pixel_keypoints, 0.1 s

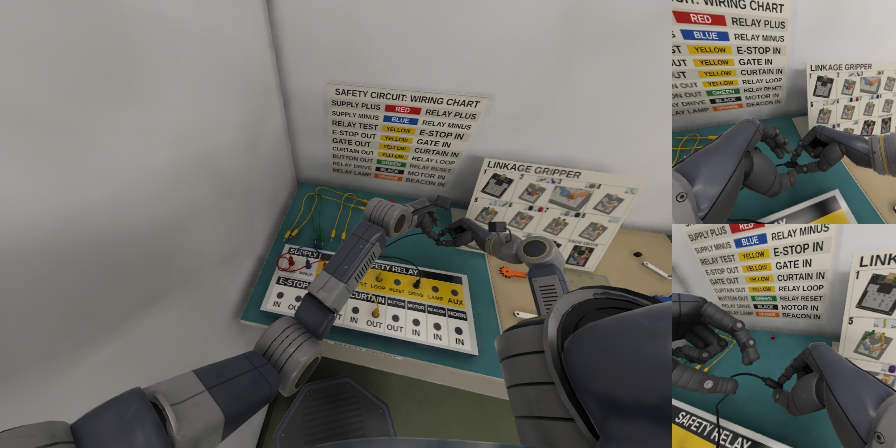R 305 45 711, -66 35 66, 20 -77 61, 1, tips 16 35 124, 16 58 126, 6 45 63, -10 43 56, -22 41 51. L 261 15 652, 63 58 52, -20 77 -61, 24, tips 15 -28 124, 24 -67 125, 6 -67 126, -10 -41 66, -21 -39 59. Base. Head -11 52. Camera 707, 0 -62 -78

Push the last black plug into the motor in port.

R646500500603524504602519496t501510497i501490497m500500500r500499500l501500500 L573466523595517516593495523t500500500i500500500m500500500r500501500l500500500 B500500500 E500500
